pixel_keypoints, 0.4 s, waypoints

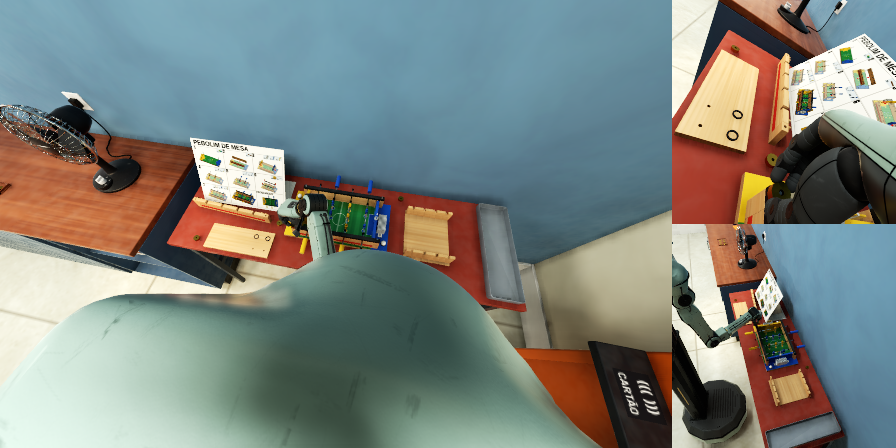R -181 0 947, 0 46 89, -84 -48 26, 17, tips 21 38 148, 30 74 149, 8 75 149, -14 51 67. Base. Head 20 62. Camera 945, 0 -47 -88

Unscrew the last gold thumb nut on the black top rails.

R451474501459497506454497495t497512496i500495498m500494498r500500500 B500500500
